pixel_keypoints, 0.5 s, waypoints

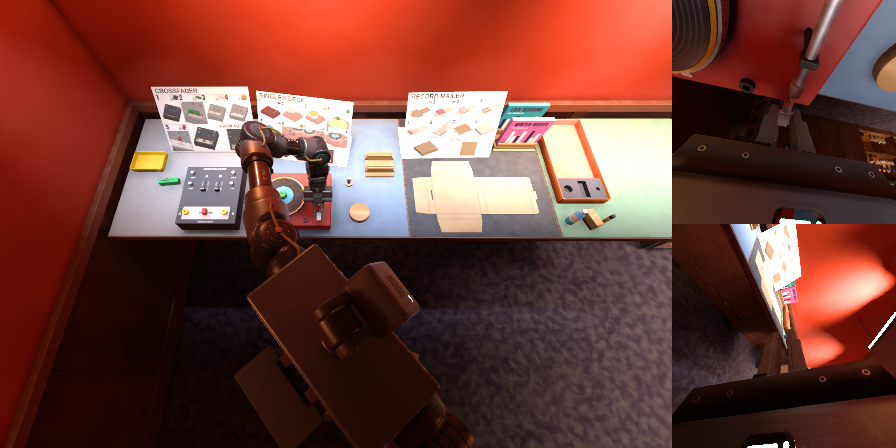R 255 431 1030, 43 -80 42, 2 -46 -89, 10. L -69 -39 1295, 1 81 59, 100 0 -1, 17. Base. Camera 1273, -1 -41 -91

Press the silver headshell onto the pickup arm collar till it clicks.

R564754499576697499578696499 L481442502485480502480480502 B500500500
